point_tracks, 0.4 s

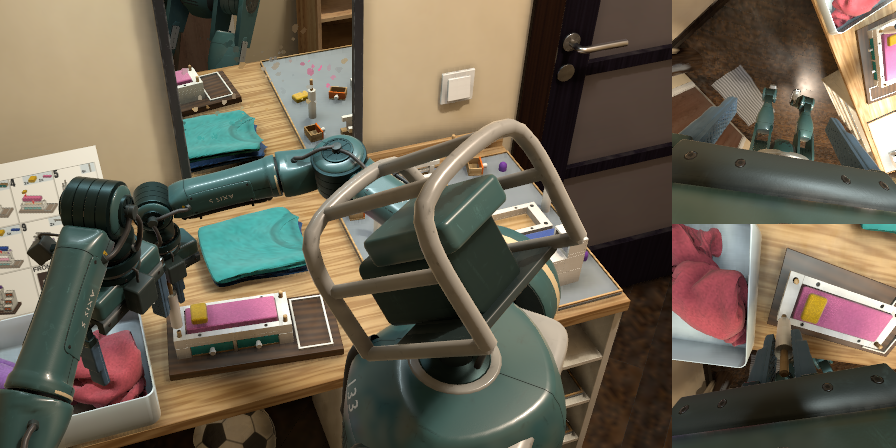R -284 130 1451, 2 76 65, 76 -44 49, 19. L -249 141 1023, 1 76 65, 45 -59 67, 110. Base. Camera 1205, -1 -76 -65
0: (160.2, 246.9, 1.372)
1: (161.1, 303.6, 1.441)
2: (180.3, 292.8, 1.460)
10: (111.6, 267.2, 0.945)
11: (161.6, 303.6, 1.067)
12: (95.9, 376.4, 0.979)
base: (0.000, 0.000, 0.000)

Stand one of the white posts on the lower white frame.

0: (162.1, 253.7, 1.383)
1: (165.3, 308.2, 1.455)
2: (179.5, 300.1, 1.469)
10: (111.4, 267.4, 0.945)
11: (161.4, 303.8, 1.067)
12: (95.7, 376.6, 0.979)
